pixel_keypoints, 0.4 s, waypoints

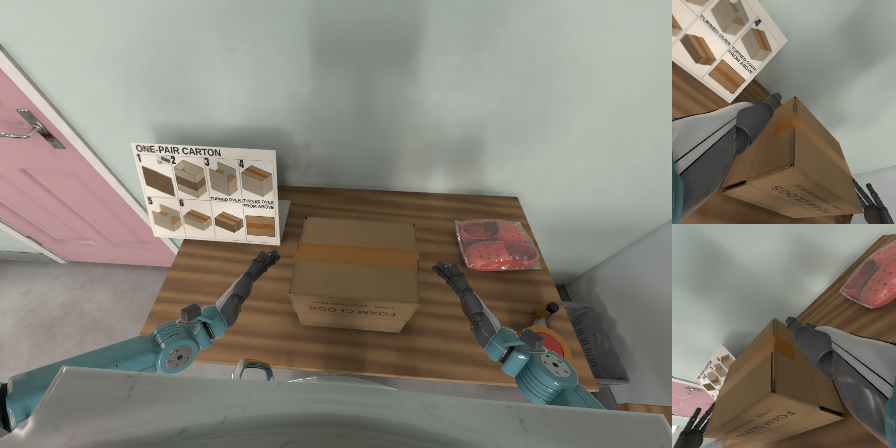R 191 150 578, -95 -19 23, 30 -53 80, 30, tips 56 103 74, 26 144 96, 4 153 102. L -110 131 591, 99 -7 14, 16 56 -81, 30, tips 55 -104 74, 27 -143 97, 4 -153 102. Base. Head 4 54. Camera 1568, 0 -59 -81

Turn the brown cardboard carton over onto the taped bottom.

R633637550573627553576603538t500500500i500499501m500500500 L405611542460618538459587540t500500500m500500500 B500500500 E499500
